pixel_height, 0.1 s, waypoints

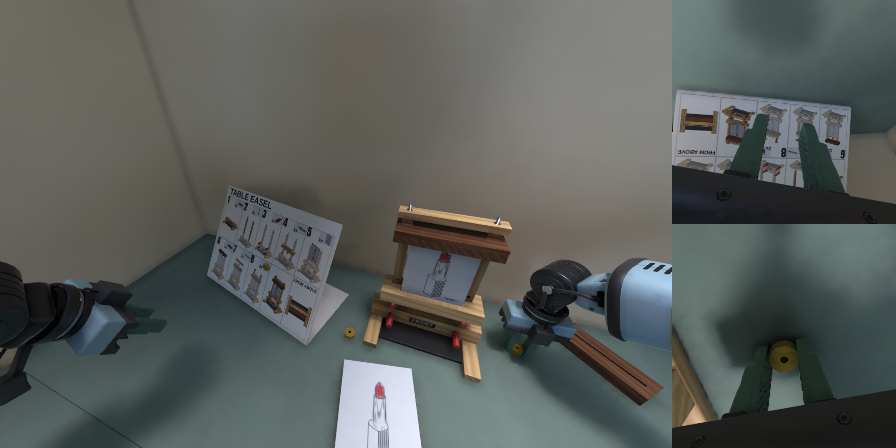R 419 529 324, 0 100 0, 95 0 -31, 24. L -326 360 272, 16 82 55, -84 -18 51, 30. Base. Camera 544, 0 52 86, 100 0 0

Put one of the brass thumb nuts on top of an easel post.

R518342032500501500476 L149318185499500499500 B500500500
